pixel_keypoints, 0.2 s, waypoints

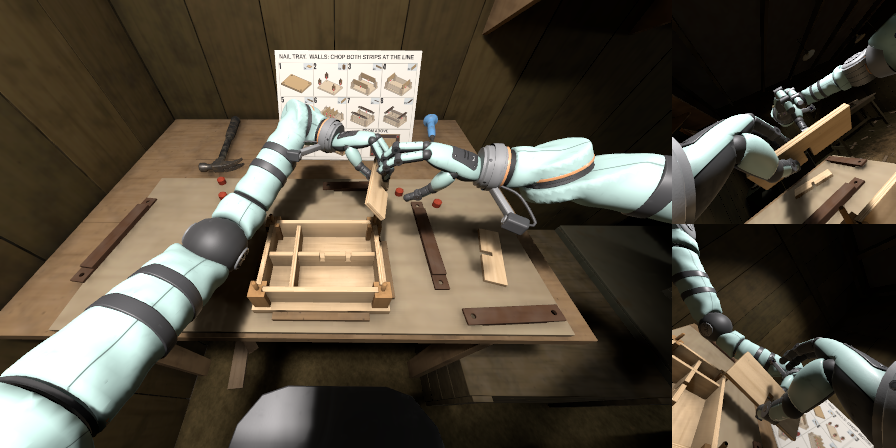R 101 -69 381, -67 29 68, -68 -61 -42, 60, tips 13 3 105, 20 75 105, 6 76 105. L 86 -88 434, 56 81 19, -69 32 65, 4, tips 13 -29 104, 20 -46 105, 6 -45 105. Base. Head 1 42. Camera 463, 0 -63 -77

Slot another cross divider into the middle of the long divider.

R657377469585456487558399488t500499500i500500500m500500500 L509344493540434493548427502t501481493i498508497m499509495 B500500500 E500500
